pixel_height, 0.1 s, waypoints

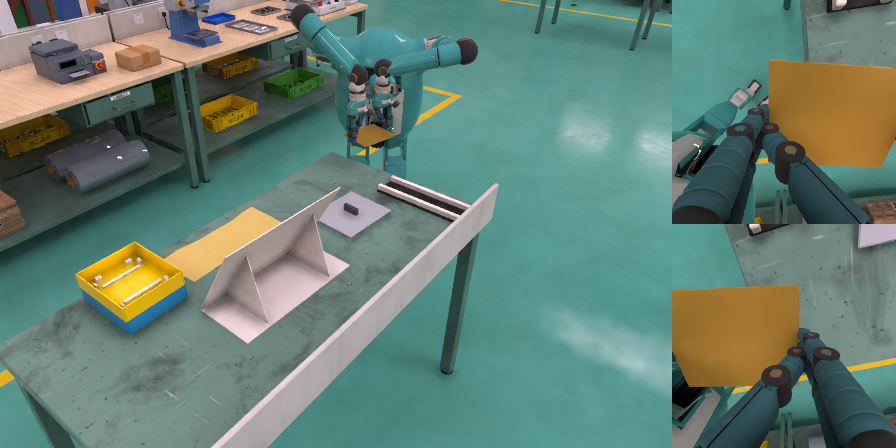R 82 900 1893, 2 100 1, -77 2 -64, 0, tips 0 23 143, 12 23 158, -12 23 157. L 178 903 1972, 0 100 -1, -77 0 -64, 0, tips 0 -24 142, 12 -23 157, -12 -24 157. Base. Camera 1052, 0 57 82, 100 0 0

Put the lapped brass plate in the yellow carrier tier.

R360133153502499497500t500513492i500446478m500449480 L378126155497499504500t500486490i500550482m500552479 B501501500
